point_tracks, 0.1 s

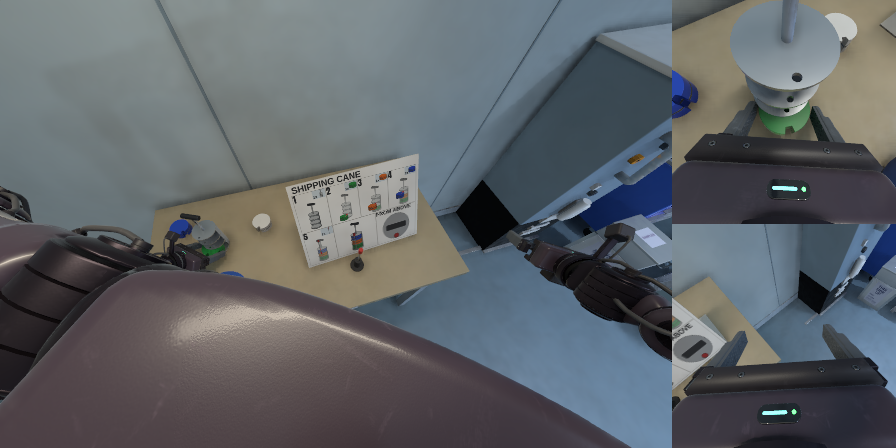R 486 48 536, 29 -28 92, 93 32 -19, 110. L -436 89 786, 30 -18 94, 91 36 -22, 78. Base. Camera 751, 0 -51 -86
0: (572.3, 266.3, 0.426)
1: (508.8, 234.2, 0.548)
2: (568.6, 252.5, 0.524)
10: (178.2, 259.8, 0.674)
11: (221.9, 253.7, 0.775)
12: (200.1, 242.9, 0.797)
base: (0.000, 0.000, 0.000)

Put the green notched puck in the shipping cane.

0: (572.4, 266.3, 0.426)
1: (508.8, 234.2, 0.548)
2: (568.5, 252.6, 0.524)
10: (178.3, 260.4, 0.673)
11: (221.8, 254.0, 0.776)
12: (200.0, 243.5, 0.796)
